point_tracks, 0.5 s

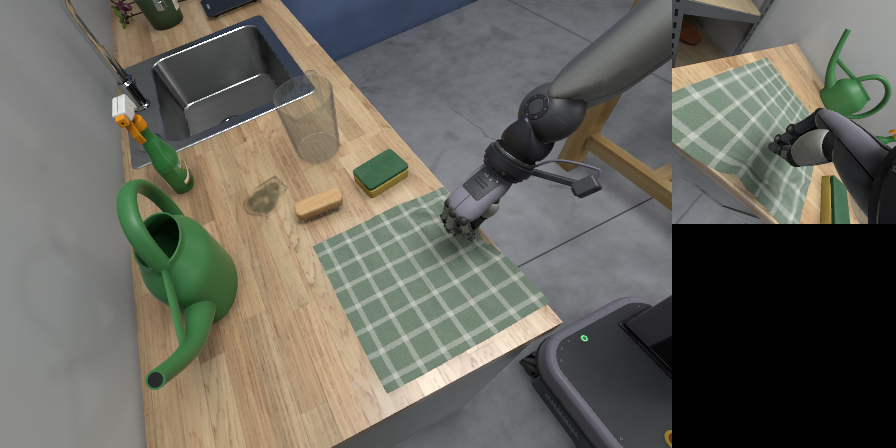R 206 14 542, 17 55 82, -90 43 -10, 0, tips 11 40 102, 19 37 103, 3 42 106, -11 42 102. Camera 543, -18 -55 -82
0: (479.6, 182.4, 0.444)
1: (472.1, 229.4, 0.543)
2: (461.2, 234.9, 0.541)
3: (0.011, 0.040, 0.102)
4: (0.019, 0.037, 0.103)
5: (0.003, 0.042, 0.106)
6: (-0.011, 0.042, 0.102)

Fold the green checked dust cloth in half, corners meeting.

0: (487.2, 184.4, 0.458)
1: (485.0, 226.6, 0.558)
2: (461.2, 238.7, 0.553)
3: (0.011, 0.019, 0.103)
4: (0.020, 0.056, 0.106)
5: (0.002, 0.059, 0.106)
6: (-0.010, 0.054, 0.101)
